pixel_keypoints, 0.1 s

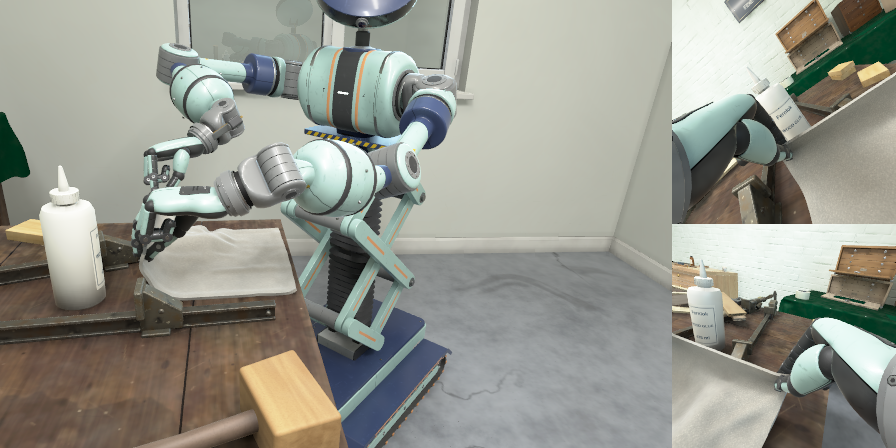R -330 -51 894, -11 97 -20, -88 -19 -44, 0, tips 14 40 125, 17 52 126, 6 45 63, -10 43 56. L -266 41 686, -51 83 24, 84 41 36, 0, tips 16 -48 124, 15 -62 125, 6 -45 62, -10 -43 56. Camera 1185, 6 -93 -37

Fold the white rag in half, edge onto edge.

R334373503327465502316461503t506537480i508465479m500500500r500499500 L349443502320552502303542500t504468482i507534483m500500500r500500500
